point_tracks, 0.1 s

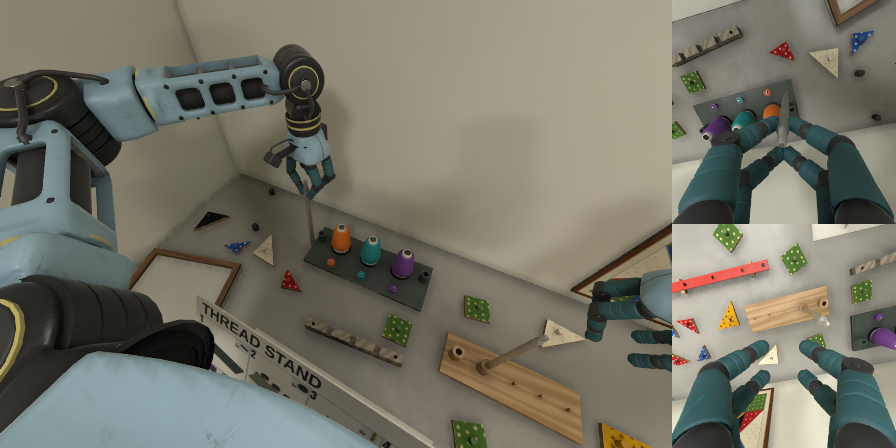R 373 146 344, 1 64 77, -77 -49 41, 30, tips 19 -23 131, 19 24 131, -19 23 131, -19 -24 131. L -50 -79 559, 3 65 76, -74 -49 45, 5, tips 19 10 130, 19 -11 131, -19 -5 130, -19 5 130. Base. Head 28 50. Camera 633, 0 -64 -77
0: (722.3, 294.3, 0.252)
1: (643.1, 346.8, 0.333)
2: (596.6, 321.5, 0.354)
3: (0.019, -0.023, 0.131)
4: (0.019, 0.024, 0.131)
5: (-0.019, 0.023, 0.131)
6: (-0.019, -0.024, 0.131)
10: (304.7, 134.9, 0.468)
11: (307.4, 183.5, 0.565)
12: (315.5, 188.4, 0.553)
13: (0.019, 0.010, 0.130)
14: (0.019, -0.011, 0.131)
15: (-0.019, -0.005, 0.130)
16: (-0.019, 0.005, 0.130)
base: (0.000, 0.000, 0.000)
head: (0.492, 0.876)

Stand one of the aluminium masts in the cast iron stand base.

0: (680.0, 283.8, 0.261)
1: (612.1, 334.4, 0.346)
2: (569.0, 315.9, 0.361)
3: (0.019, -0.024, 0.131)
6: (-0.019, -0.023, 0.131)
10: (311.1, 126.1, 0.488)
11: (313.2, 174.7, 0.584)
12: (319.7, 178.4, 0.575)
13: (0.019, -0.013, 0.117)
14: (0.019, 0.027, 0.104)
15: (-0.019, 0.026, 0.107)
16: (-0.019, -0.026, 0.107)
head: (0.489, 0.876)
